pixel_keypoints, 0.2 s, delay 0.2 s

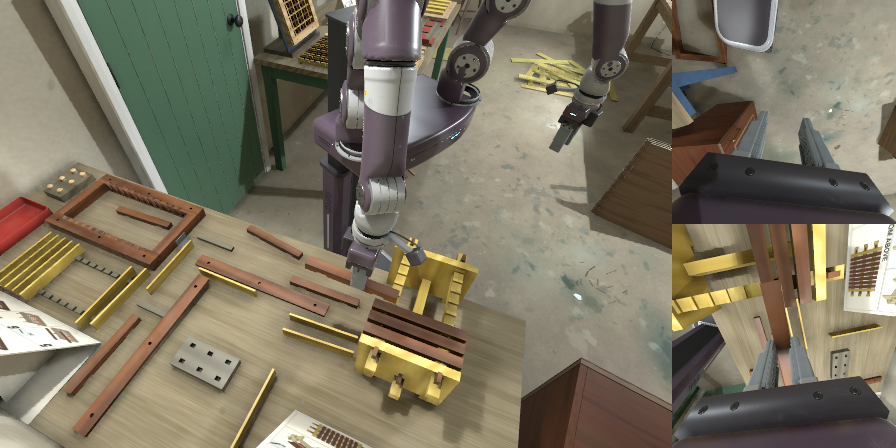R 49 107 697, -9 70 71, -38 63 -67, 20. L 633 -228 977, -2 66 75, 77 -47 43, 44. Base. Camera 845, 2 -66 -75

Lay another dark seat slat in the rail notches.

R596526489581584475578595494 L746319500728372500716384500 B500500500
